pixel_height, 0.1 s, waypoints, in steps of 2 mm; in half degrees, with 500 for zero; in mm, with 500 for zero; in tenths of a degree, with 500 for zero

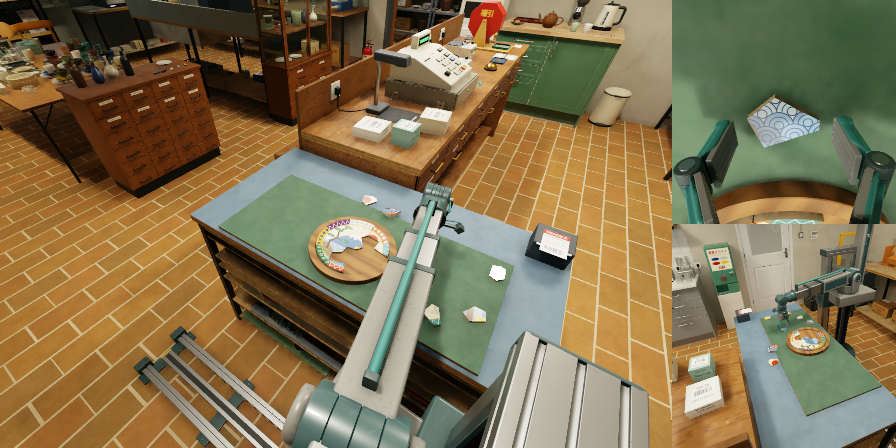R 284 763 695, 0 100 0, -13 0 -99, 77. Base. Camera 1601, 0 68 74, 100 0 0

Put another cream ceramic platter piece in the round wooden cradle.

R420252414500499500491 B500500500
